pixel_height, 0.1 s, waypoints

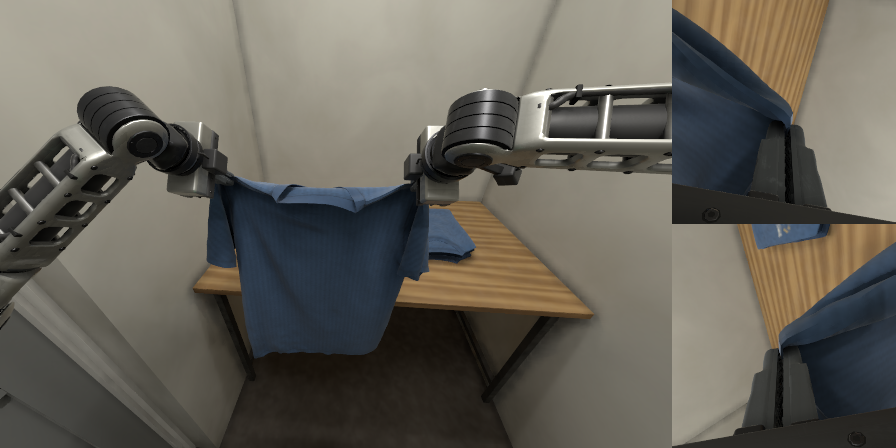R 158 169 417, 5 60 80, -4 80 -60, 2. L -223 167 443, 6 60 80, 4 -80 59, 2. Base. Head 4 32. Camera 598, 0 53 85, 100 0 0

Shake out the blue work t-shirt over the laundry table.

R410204379501500500498 L233198382501500500499 B501500500 E500499
